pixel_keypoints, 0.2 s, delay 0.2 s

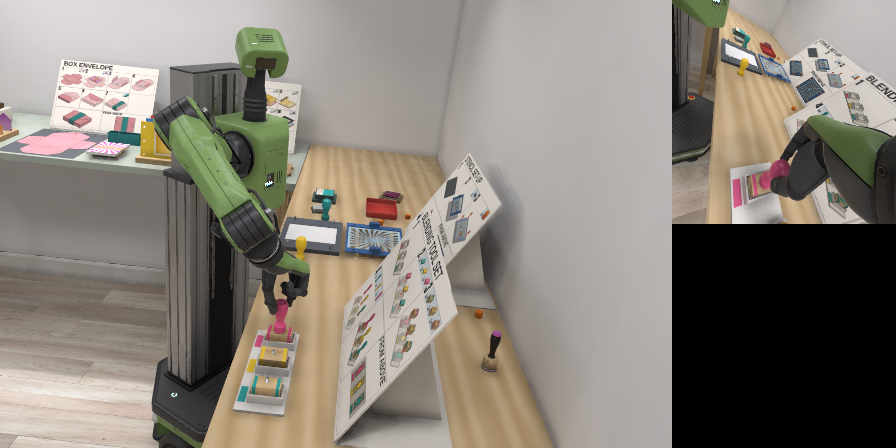R -104 154 1105, -9 92 39, 68 -23 70, 13, tips 16 27 125, 16 66 125, 7 43 72, -10 41 64. Base. Camera 675, 10 -92 -39

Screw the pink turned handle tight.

R449534500438623498453612502t491497500i507504500m500500500r500500500
